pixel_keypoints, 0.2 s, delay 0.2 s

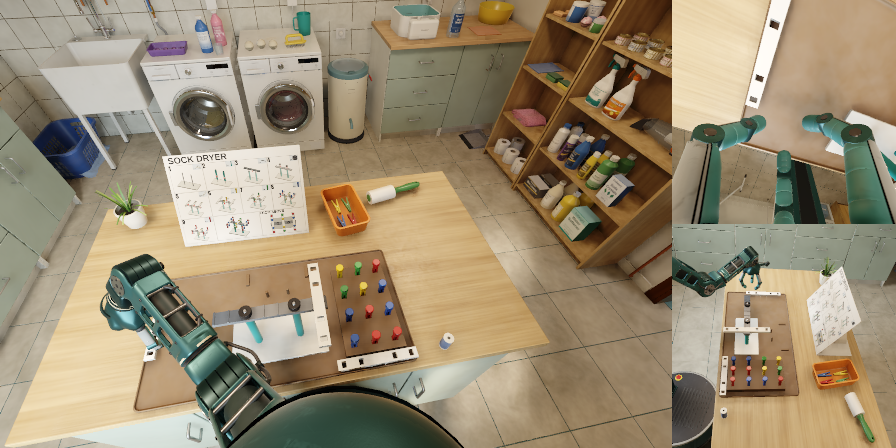R -420 245 714, 1 66 75, 100 -1 0, 50, tips 0 -33 152, 29 17 152, -29 17 152. Base. Head 5 49. Camera 1693, 0 -66 -75

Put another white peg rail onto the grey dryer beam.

R278635537289671527322664539t500499500i501500500m500500500 B500500500
